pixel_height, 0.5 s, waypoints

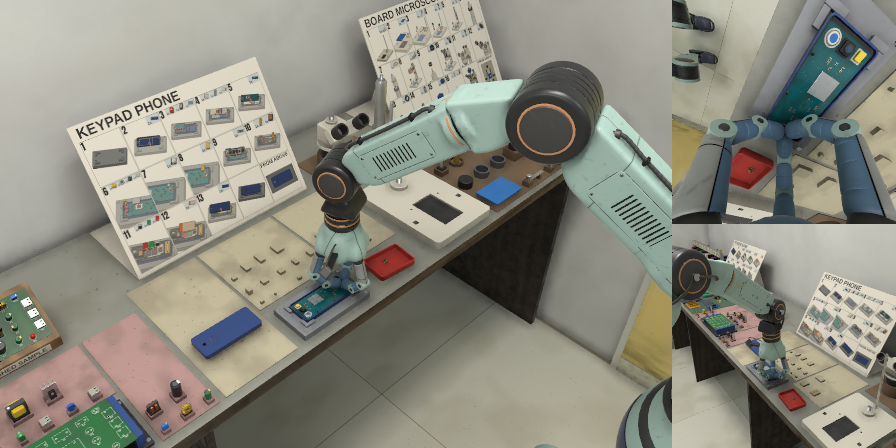R 10 847 880, 1 100 4, -69 -2 73, 3, tips 0 -9 132, 9 5 133, -8 5 133. Camera 866, 0 63 78, 100 0 0

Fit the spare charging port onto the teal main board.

R342284019500500500518t500491500i506503500m490505500
